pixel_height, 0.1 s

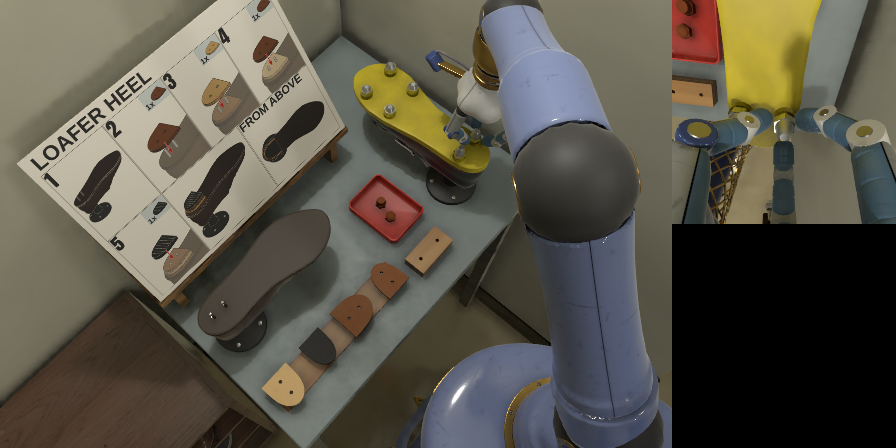R 176 847 517, -1 100 0, 91 1 42, 23, tips 0 -19 147, 17 9 146, -17 9 146. Base. Camera 1008, -5 92 40, 100 5 0

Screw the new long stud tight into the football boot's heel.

R476132160500444500500t500500500i500500500m500500500 B500500500
